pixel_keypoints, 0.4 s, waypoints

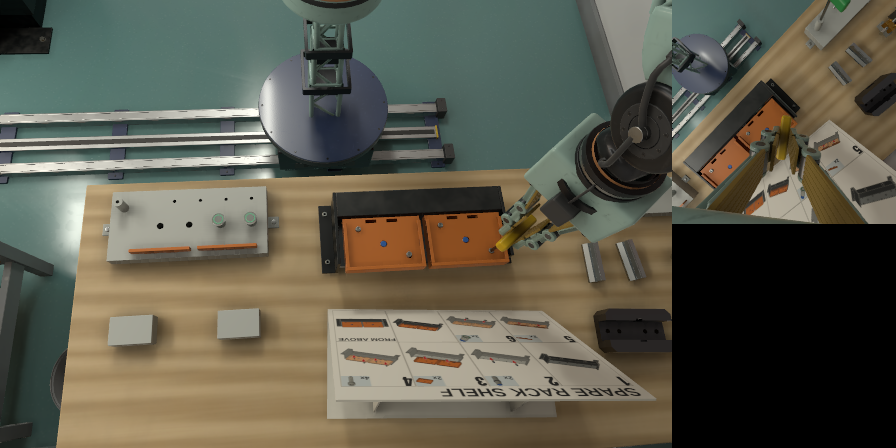R 297 11 729, -6 32 95, 65 73 -21, 17. Base. Camera 871, 6 -32 -94

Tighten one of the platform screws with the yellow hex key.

R720469500681499499682517501 B500500500
